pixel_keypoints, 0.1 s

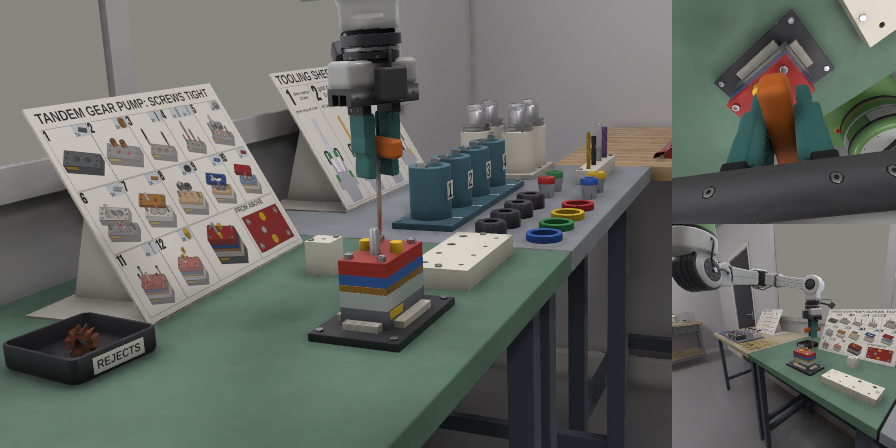R 48 -68 1010, 6 98 21, 84 -16 52, 21. Base. Camera 1169, -6 -98 -21

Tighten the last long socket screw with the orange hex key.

R535259500531415509548413492 B500500500
